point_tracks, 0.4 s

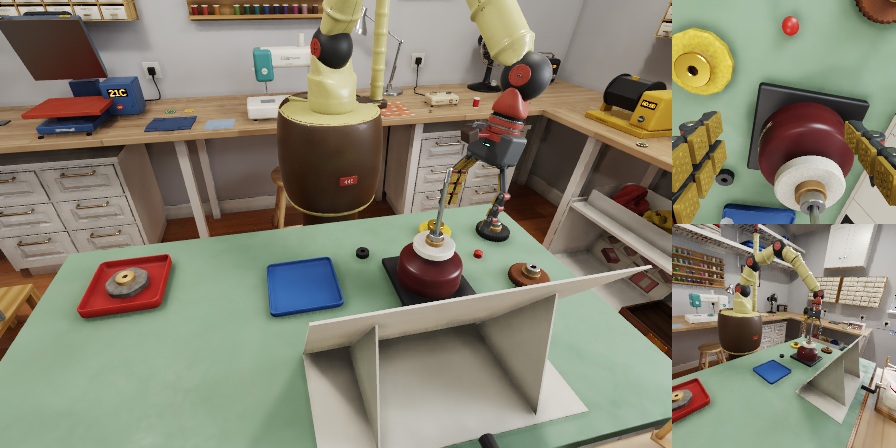R 283 -26 755, -21 86 47, 44 51 -74, 102. Base. Camera 547, 0 -82 -57
0: (488.2, 158.6, 0.699)
1: (446.3, 198.1, 0.800)
2: (486.7, 225.4, 0.709)
base: (0.000, 0.000, 0.000)

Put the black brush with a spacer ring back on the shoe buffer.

0: (502.6, 160.8, 0.733)
1: (477.6, 199.1, 0.835)
2: (483.3, 217.1, 0.771)
